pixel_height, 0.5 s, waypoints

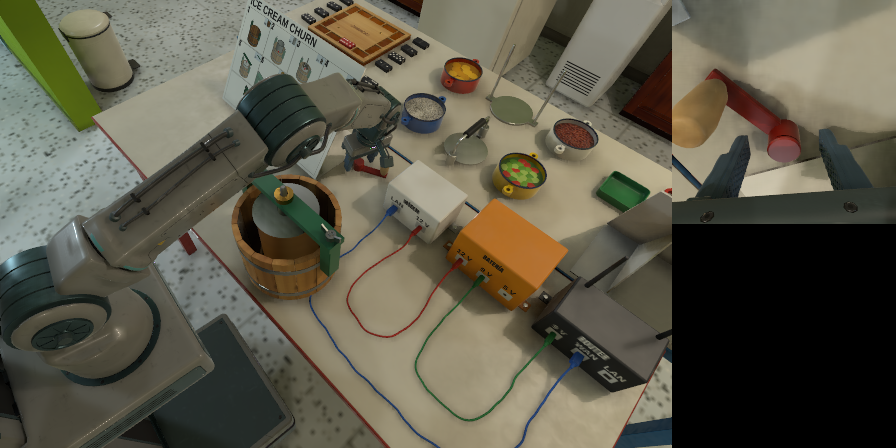R 90 761 691, -10 97 21, -88 1 -47, 59. Base. Camera 786, 3 84 54, 100 -4 0

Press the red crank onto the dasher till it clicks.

R358161025500500500441 B500500500
